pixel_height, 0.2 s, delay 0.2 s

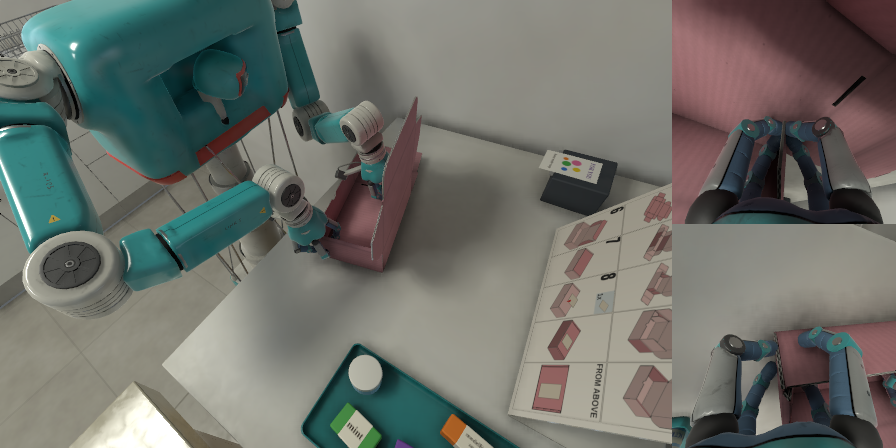R -93 570 422, 22 97 12, 91 -24 33, 28, tips 0 -18 118, 29 0 121, 0 24 120, -18 0 119. L 68 578 576, 26 97 -1, -74 21 64, 4, tips 0 9 119, 9 0 121, 0 -9 120, -10 0 121. Base. Camera 605, -8 76 64, 99 11 0

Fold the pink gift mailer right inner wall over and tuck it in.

R322244034500502500479t500507497i477500490m500480490r515499491 L383177078496514475524t500513502i514500502m500486502r488500501
